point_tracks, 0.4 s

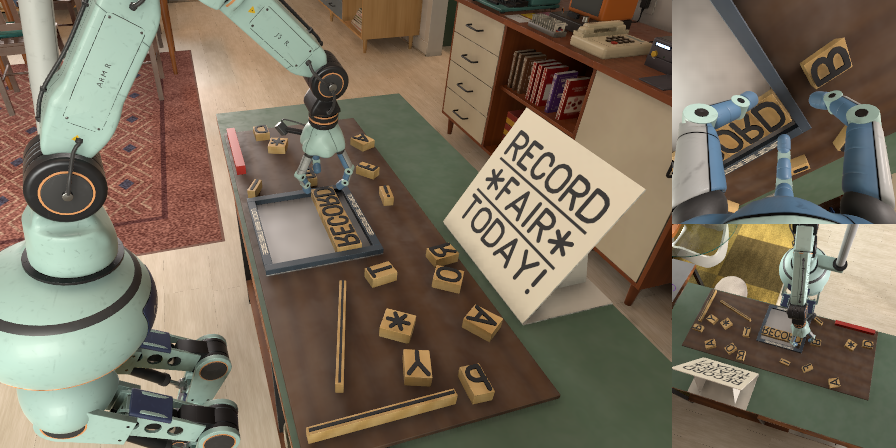R -32 -99 1102, -4 71 70, 71 -47 52, 66, tips 0 -41 147, 35 20 147, -36 21 147. Base. Camera 1435, 0 -80 -60
0: (321.9, 133.4, 1.018)
1: (306.1, 187.1, 1.080)
2: (334.3, 170.4, 1.125)
3: (0.000, -0.041, 0.147)
4: (0.035, 0.020, 0.147)
5: (-0.036, 0.021, 0.147)
base: (0.000, 0.000, 0.000)

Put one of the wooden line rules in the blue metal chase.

0: (323.5, 132.7, 0.948)
1: (310.0, 187.6, 1.016)
2: (335.5, 176.0, 1.046)
3: (0.000, -0.031, 0.147)
4: (0.028, 0.016, 0.147)
5: (-0.027, 0.016, 0.147)
